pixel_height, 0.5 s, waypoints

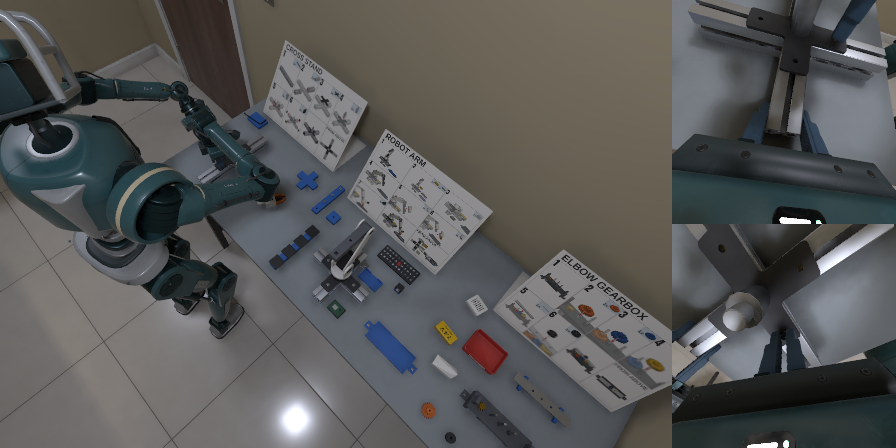R -370 1094 802, -1 100 1, 43 1 -90, 8. L -422 1135 934, 52 68 -51, -70 0 -71, 40. Base. Camera 1158, 5 89 45, 100 -5 0

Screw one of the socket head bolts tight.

R219161065500485500510 L212140024500501500488 B500500500
